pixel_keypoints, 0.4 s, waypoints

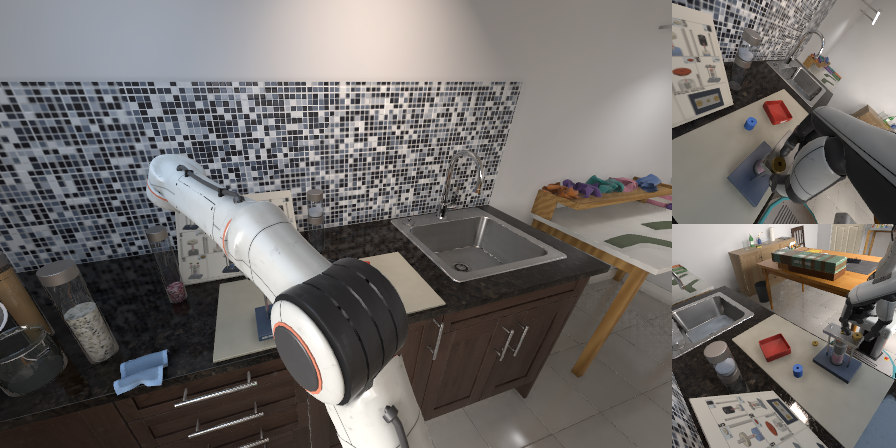R -189 111 700, -1 88 47, 83 -25 49, 20, tips 21 37 177, 21 96 178, 9 62 105, -14 57 94, -30 55 85. Camera 618, 0 -89 -46

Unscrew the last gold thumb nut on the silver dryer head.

R419503503419568504431562498t500505500i500496500m500501500r500500499l500500499
